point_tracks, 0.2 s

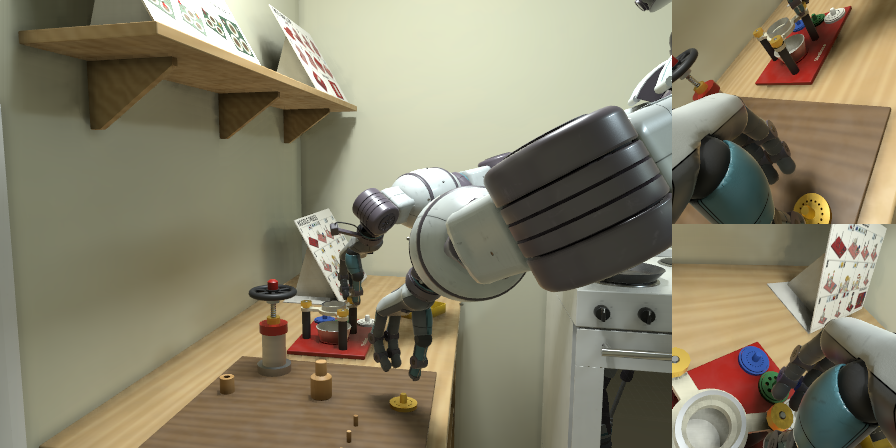R 44 178 1398, 1 99 12, -24 -11 96, 33, tips 22 32 153, 34 86 155, 9 85 155. L 120 253 1000, 0 99 11, 59 9 -80, 40, tips 21 -28 153, 34 -88 154, 9 -88 154. Base. Camera 457, -1 -99 -12
0: (352.1, 246.7, 1.384)
1: (355.4, 296.2, 1.373)
2: (349.6, 291.2, 1.424)
3: (0.022, 0.032, 0.153)
4: (0.034, 0.086, 0.155)
5: (0.009, 0.085, 0.155)
10: (402.5, 298.0, 0.986)
11: (413.2, 368.0, 0.976)
12: (390.4, 358.3, 1.024)
13: (0.021, -0.028, 0.153)
14: (0.034, -0.088, 0.154)
15: (0.009, -0.088, 0.154)
base: (0.000, 0.000, 0.000)

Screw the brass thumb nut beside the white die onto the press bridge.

0: (351.8, 246.7, 1.384)
1: (355.2, 296.1, 1.374)
2: (349.2, 291.2, 1.424)
4: (0.034, 0.084, 0.155)
5: (0.009, 0.084, 0.154)
10: (402.5, 298.2, 0.987)
11: (413.2, 368.1, 0.976)
12: (390.5, 358.5, 1.024)
14: (0.034, -0.087, 0.154)
